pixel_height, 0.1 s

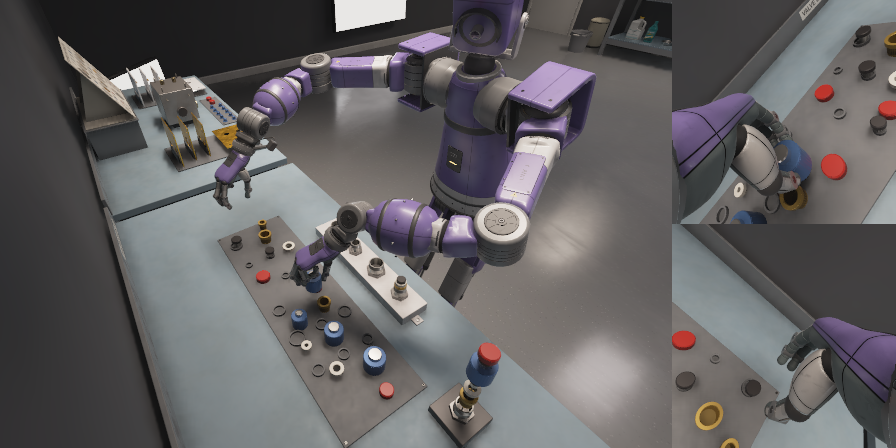R -297 627 851, 1 100 0, -73 1 -69, 50, tips 15 14 124, 24 80 126, 7 80 125, -10 40 66. L -70 702 612, 0 100 -1, 98 1 17, 34, tips 14 -21 124, 24 -70 125, 6 -70 125, -10 -40 58. Base. Camera 789, -1 65 76, 100 2 0

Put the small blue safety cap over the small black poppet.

R237198162500500500499t500500500i500500500m500500500r500500499 L334272105501498499486t503467489i498518495m500515494r500500499 B500500500
